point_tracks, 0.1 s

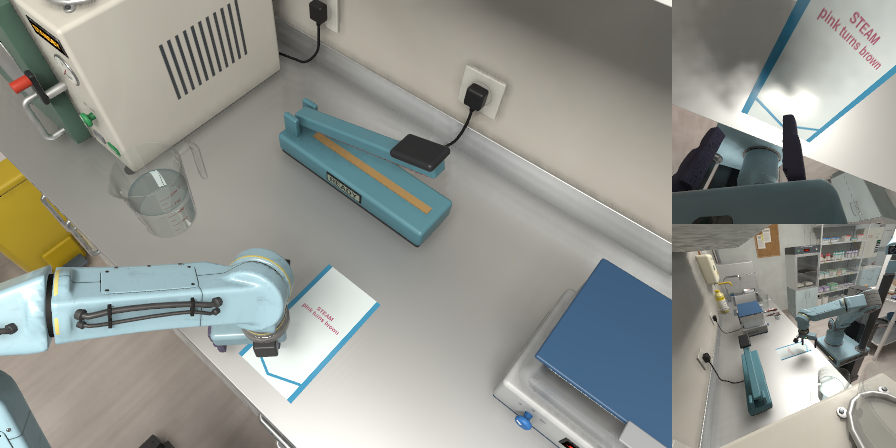R -100 185 781, 0 54 84, 100 -4 3, 72. Base. Camera 799, -1 -54 -84
0: (261.8, 311.0, 0.680)
1: (241.5, 342.9, 0.779)
2: (300.6, 339.9, 0.782)
base: (0.000, 0.000, 0.000)

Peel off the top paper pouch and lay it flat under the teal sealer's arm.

0: (264.0, 317.9, 0.700)
1: (244.0, 348.1, 0.800)
2: (301.6, 345.1, 0.802)
